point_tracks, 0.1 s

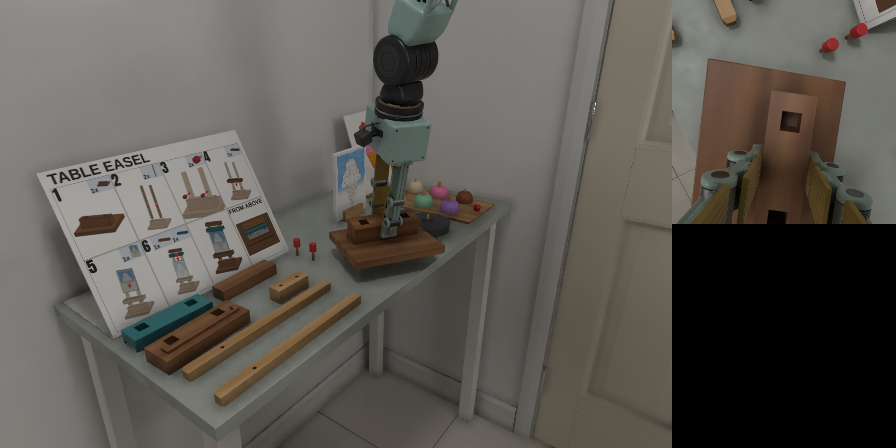R 102 -9 1028, -6 83 56, -35 -54 77, 43. Camera 486, -2 -92 -39
0: (389.6, 168.9, 0.961)
1: (389.2, 227.0, 1.004)
2: (376.8, 211.2, 1.052)

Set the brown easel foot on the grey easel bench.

0: (388.1, 167.9, 0.960)
1: (386.8, 224.9, 1.007)
2: (380.0, 211.0, 1.050)
